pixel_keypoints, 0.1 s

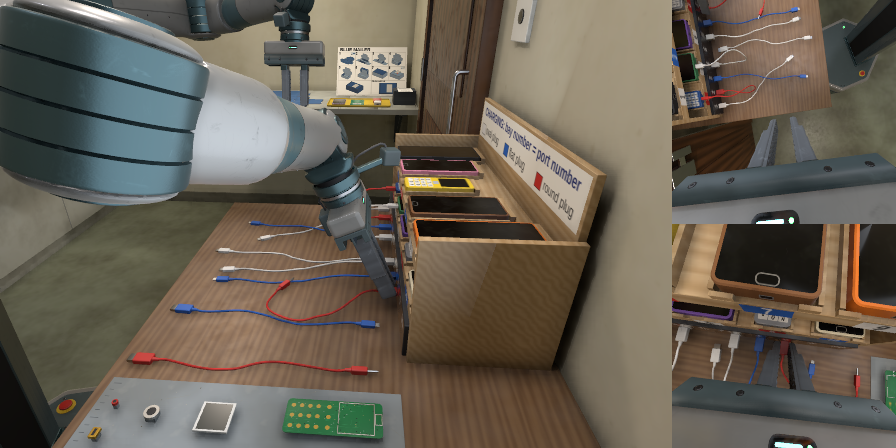R 81 99 654, 42 83 38, -8 45 -89, 15. L -92 -240 937, -1 97 25, -100 -4 8, 24. Camera 416, 0 -89 -45

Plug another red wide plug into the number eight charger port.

R520499502549585491549595512 L459261500
